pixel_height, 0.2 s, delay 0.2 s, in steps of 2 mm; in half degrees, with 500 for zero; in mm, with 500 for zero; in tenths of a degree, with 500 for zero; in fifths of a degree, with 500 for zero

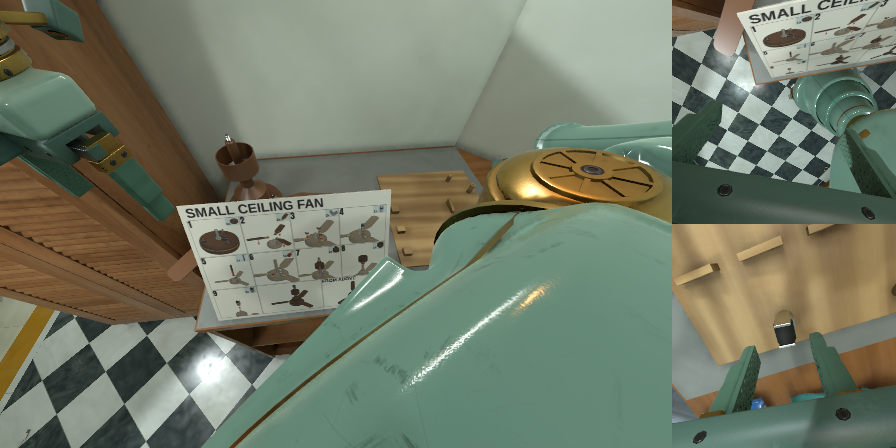R 478 497 413, 0 100 0, 2 0 100, 48. L -248 186 173, 0 100 0, 96 0 -29, 110. Base. Head -46 54. Camera 1394, 0 81 58, 100 0 0

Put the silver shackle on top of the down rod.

R494214432500499500500 L115194604
